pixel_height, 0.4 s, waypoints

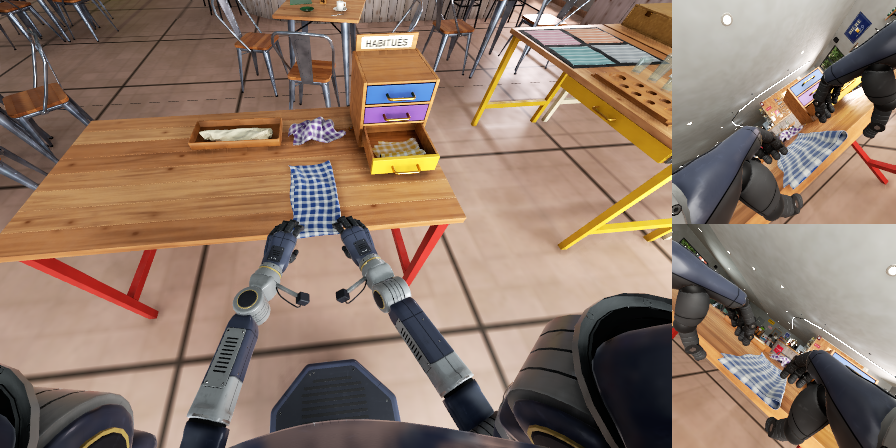R 15 625 397, -30 72 63, -31 -70 65, 58, tips 15 11 124, 21 84 126, 4 84 125, -13 84 122, -27 86 109. L -113 623 385, 17 72 67, -18 69 -70, 58, tips 15 -10 124, 21 -84 126, 4 -84 125, -12 -84 122, -28 -86 109. Base. Head -6 54. Camera 662, 0 81 58, 100 0 0

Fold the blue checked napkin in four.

R340240015503500502495t500504500i500497500m500498500r500498500l500499500 L297243017504500499494t500495500i500502500m500502500r500502500l500501500 B500500500
